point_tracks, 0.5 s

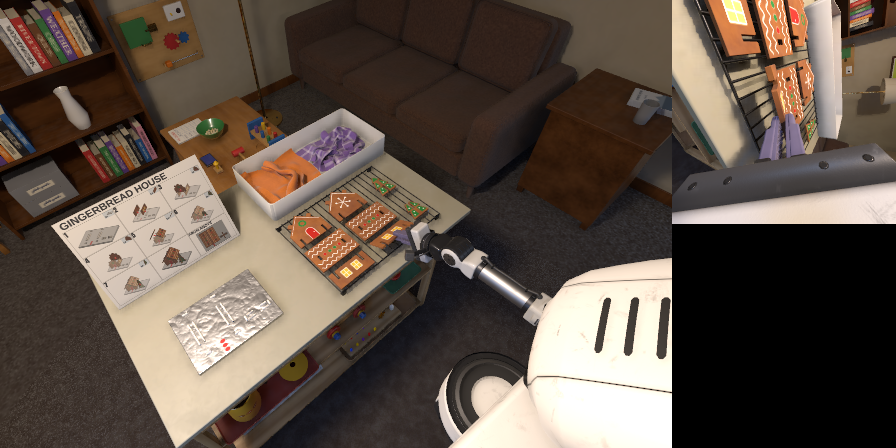R 191 35 1164, -55 -17 82, -37 -83 -42, 7. Base. Camera 1816, -4 -63 -77
0: (426.8, 242.6, 1.066)
1: (398.7, 237.8, 1.170)
2: (396.2, 230.7, 1.159)
base: (0.000, 0.000, 0.000)

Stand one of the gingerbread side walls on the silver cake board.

0: (414.6, 242.0, 1.048)
1: (389.0, 240.2, 1.155)
2: (385.7, 232.6, 1.146)
